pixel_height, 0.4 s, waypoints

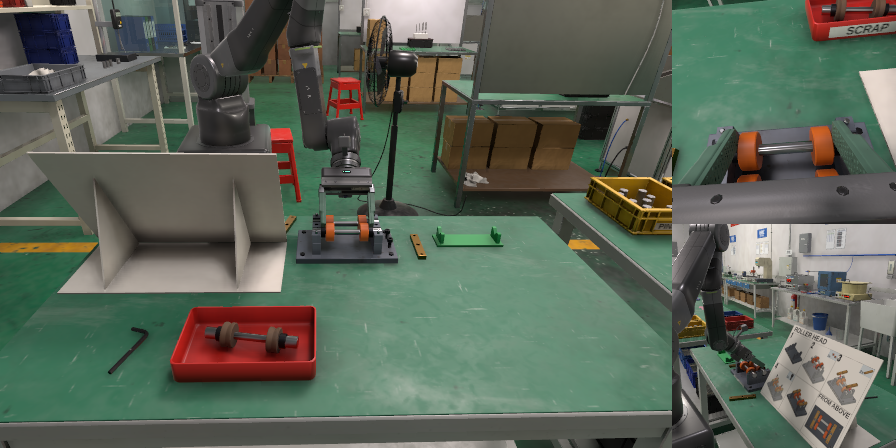R 32 421 828, 3 63 -78, -100 0 -4, 92. Base. Camera 504, 1 46 89, 100 -2 0

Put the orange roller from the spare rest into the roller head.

R346221079500500500514 B500500500
